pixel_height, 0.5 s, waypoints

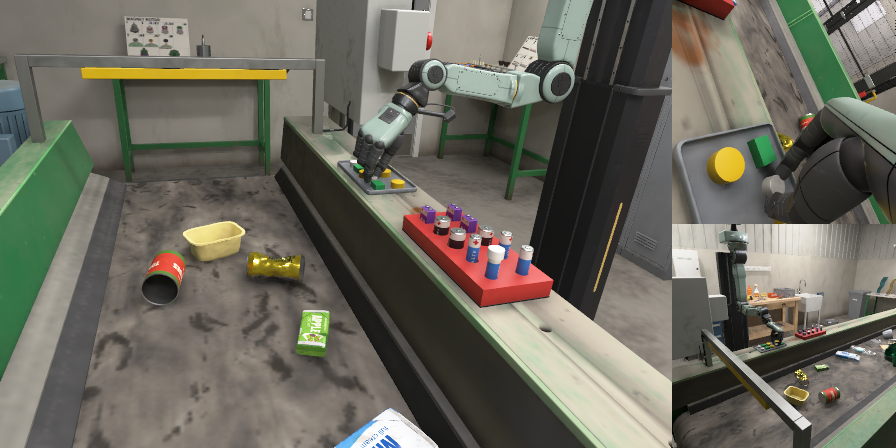R 102 365 1100, -22 96 15, -65 -3 -76, 8, tips 18 35 149, 21 71 150, 8 53 81, -13 48 72. Base. Camera 590, 2 41 91, 100 -5 0

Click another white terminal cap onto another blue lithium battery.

R372168237500500500492t503512497i502490497m500501495r500502496 B500500500
